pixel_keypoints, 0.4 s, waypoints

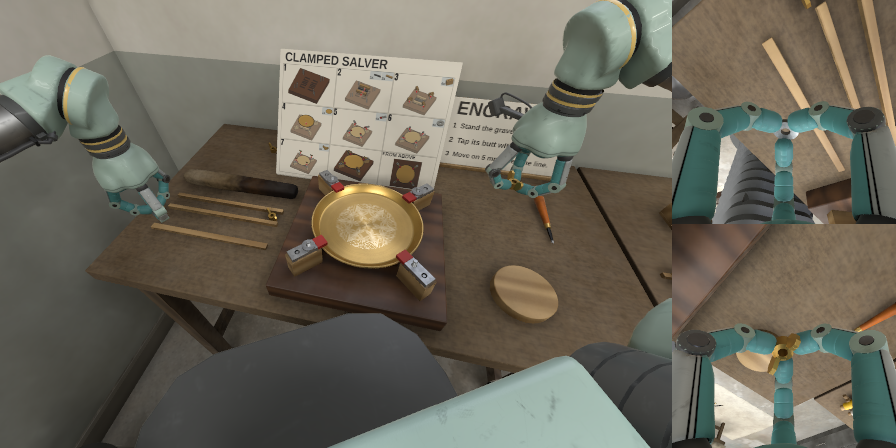R 320 -66 498, 0 65 76, 99 -8 7, 13, tips 0 -16 132, 13 7 132, -11 6 132. L -366 -26 562, 0 65 76, 22 -74 64, 16, tips 0 13 132, 10 -5 132, -20 -12 132. Base. Head -17 49. Camera 1288, 0 -66 -75

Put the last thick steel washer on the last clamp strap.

R713353500669445501680443499t500504497i496495497m502498498 L300398252343483290336496301t500497498i494502496m507504496 B500500500 E501500
